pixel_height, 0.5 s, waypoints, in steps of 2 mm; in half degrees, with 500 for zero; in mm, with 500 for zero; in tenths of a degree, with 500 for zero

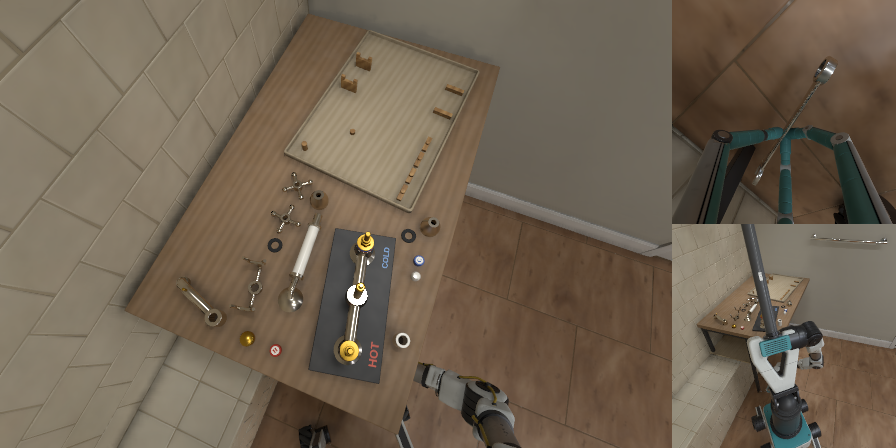R 14 1384 -87, -23 97 0, 2 0 -100, 0, tips 0 -7 198, 4 4 198, -3 5 198. Base. Camera 1443, 0 93 36, 100 0 0

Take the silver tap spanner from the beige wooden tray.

R359365063500500500551t499532485i467474478m534477477 B500500500
